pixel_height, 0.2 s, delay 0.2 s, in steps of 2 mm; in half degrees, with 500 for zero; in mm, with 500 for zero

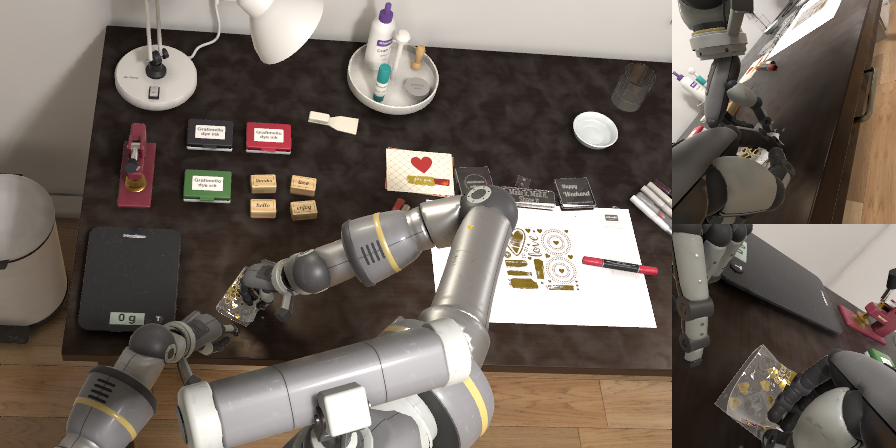R 49 1588 898, 1 100 -3, -86 2 51, 5, tips 13 31 103, 18 49 105, 3 49 105, -11 45 102, -24 46 92. L -27 1579 792, 9 99 10, -65 14 -75, 0, tips 27 -66 79, 24 -92 102, 4 -34 54, -8 -32 50, -18 -32 46. Camera 2360, 10 82 56, 99 -12 0

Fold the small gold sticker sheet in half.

R257302386486500477513t500494501i500508501m500506501r500509500l500510500 L210348390t500500500i500500500m500500500r500500500l500501501
